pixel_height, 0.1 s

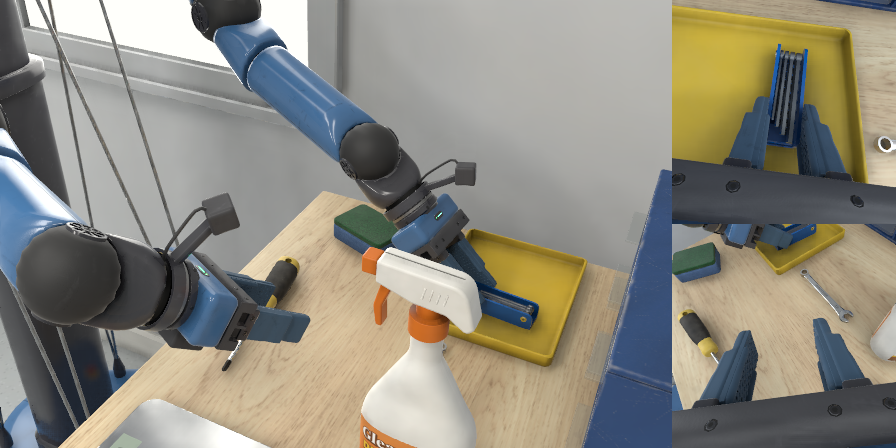R -55 463 544, 65 57 49, 61 0 -80, 52. L 186 573 717, 63 67 -40, -54 0 -84, 28. Camera 598, 1 55 83, 100 -1 0

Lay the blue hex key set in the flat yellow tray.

L476289024500500500528
